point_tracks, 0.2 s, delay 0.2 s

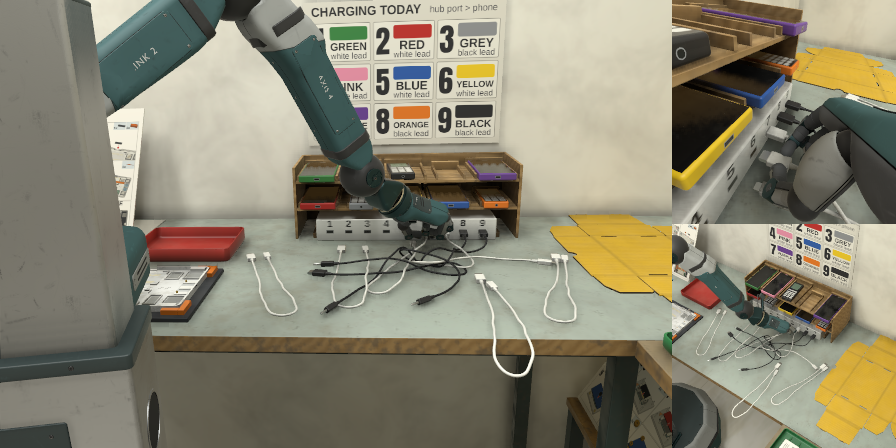R 177 30 1089, 10 63 77, 100 -5 -9, 4, tips 19 33 107, 18 59 109, 6 45 63. Base. Camera 1178, -3 -96 -29
0: (427.3, 197.6, 0.997)
1: (419.3, 238.7, 1.090)
2: (431.7, 238.1, 1.088)
3: (0.019, 0.033, 0.107)
4: (0.018, 0.059, 0.109)
5: (0.006, 0.045, 0.063)
base: (0.000, 0.000, 0.000)

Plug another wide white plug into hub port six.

0: (426.6, 196.6, 1.005)
1: (420.1, 237.2, 1.098)
2: (430.3, 236.5, 1.097)
3: (0.020, 0.053, 0.094)
4: (0.022, 0.040, 0.096)
5: (0.006, 0.045, 0.062)
